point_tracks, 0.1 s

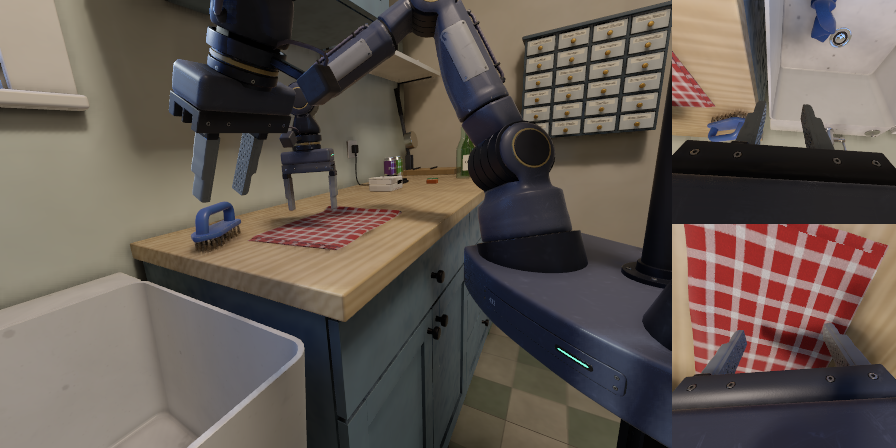R -54 -46 704, 8 97 23, -97 3 24, 90. L -129 -44 351, -34 81 49, -58 23 -78, 41. Camera 1095, -8 -97 -23
0: (306.0, 149.6, 0.677)
1: (334.8, 202.1, 0.691)
2: (289.1, 204.1, 0.717)
10: (241.9, 75.8, 0.293)
11: (197.6, 188.5, 0.327)
12: (243.6, 181.5, 0.375)

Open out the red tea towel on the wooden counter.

0: (284.5, 143.3, 0.651)
1: (306.8, 198.8, 0.664)
2: (276.1, 199.5, 0.692)
10: (241.8, 76.1, 0.293)
11: (197.6, 188.8, 0.327)
12: (243.6, 181.6, 0.375)
